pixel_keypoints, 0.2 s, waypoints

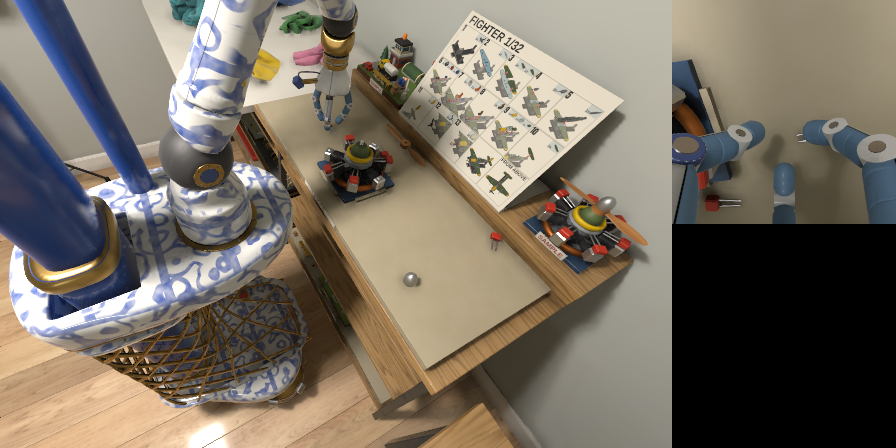R -18 -282 867, -11 61 79, 18 -77 62, 35, tips 0 -25 147, 22 13 147, -22 13 147. Base. Camera 1451, 10 -60 -80

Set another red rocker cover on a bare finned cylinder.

R496281570486348563496332563t500501500i500500500m500501500 B500500500
